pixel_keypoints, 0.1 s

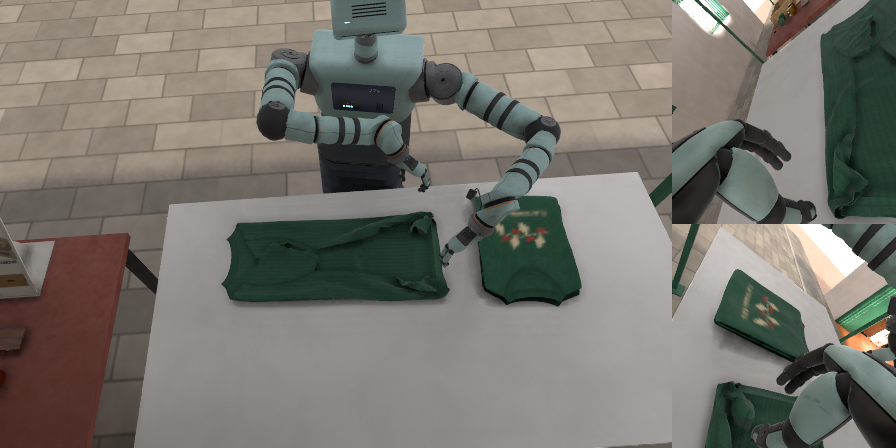R 224 -121 1320, 4 49 87, 85 44 -28, 45, tips 13 10 104, 18 68 105, 4 68 105. L 309 81 1199, 4 50 87, 80 -54 27, 45, tips 13 -10 104, 17 -68 105, 3 -68 105. Base. Camera 1284, -4 -50 -87

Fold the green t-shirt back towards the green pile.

R580399501563429502586445500t500500500m500500500 L624511503623534502606553503t500501500m500500500 B500500500
